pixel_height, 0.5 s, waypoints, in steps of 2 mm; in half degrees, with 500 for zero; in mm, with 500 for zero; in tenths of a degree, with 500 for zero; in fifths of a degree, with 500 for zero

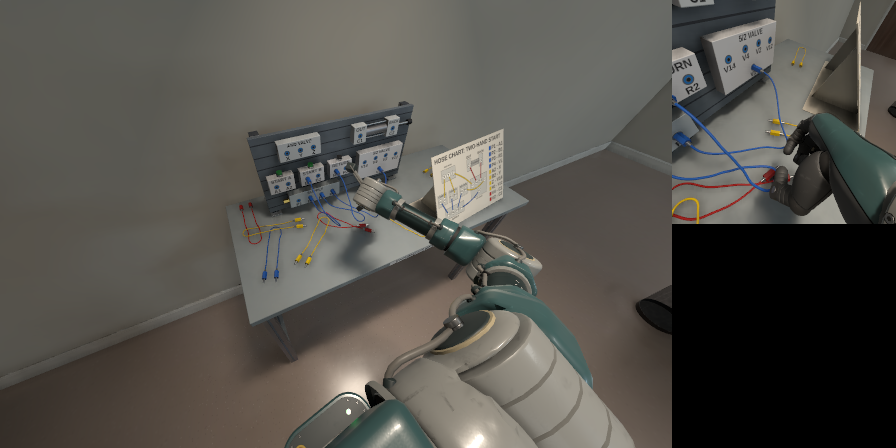R 104 555 582, -30 89 33, 80 5 60, 8, tips 18 30 106, 18 63 108, 7 43 75, -10 40 66, -22 39 60. Base. Head -33 48. Camera 1451, 0 74 67, 100 0 0

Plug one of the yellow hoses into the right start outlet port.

R402218400501477493501t500500500i500500500m500500500r500500500l500500500 B500500500
